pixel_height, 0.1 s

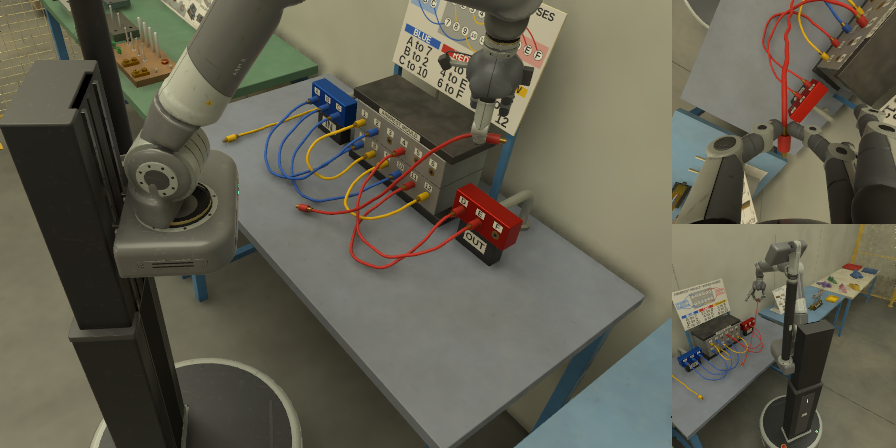R 317 613 964, 5 100 7, 35 -9 93, 4, tips 0 -13 175, 30 99 175, 0 14 176, -30 95 176. Base. Camera 1026, 3 67 74, 100 -5 0

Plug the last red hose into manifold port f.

R504139416501492499496t500526486i500500500m500463479r500499500 B500500500
